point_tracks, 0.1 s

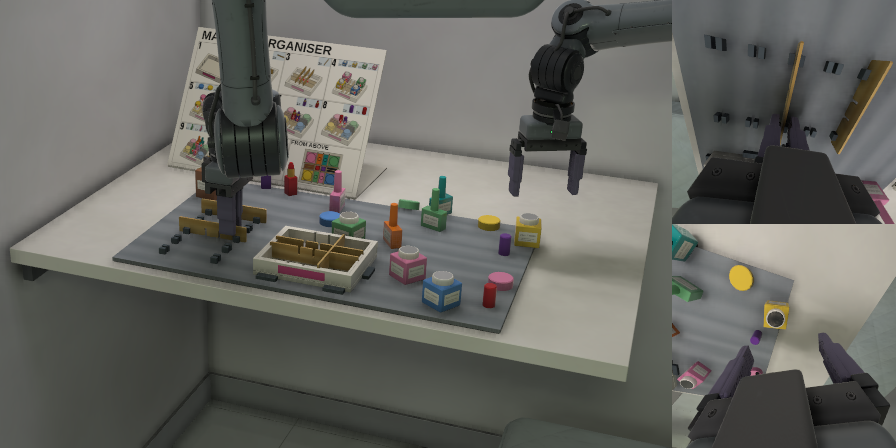R 357 -64 1771, -3 92 40, 99 -3 14, 94. L -185 2 1803, -3 92 40, 32 -37 87, 14. Base. Camera 767, 3 -92 -40
0: (550.5, 118.8, 1.723)
1: (510.7, 186.6, 1.763)
2: (574.5, 184.7, 1.779)
10: (228.3, 159.4, 1.755)
11: (233.4, 220.3, 1.818)
12: (225.2, 227.7, 1.788)
base: (0.000, 0.000, 0.000)

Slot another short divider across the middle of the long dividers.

0: (550.6, 118.8, 1.723)
1: (510.7, 186.6, 1.763)
2: (574.5, 184.8, 1.779)
10: (228.0, 163.5, 1.757)
11: (233.2, 224.2, 1.820)
12: (225.0, 231.6, 1.791)
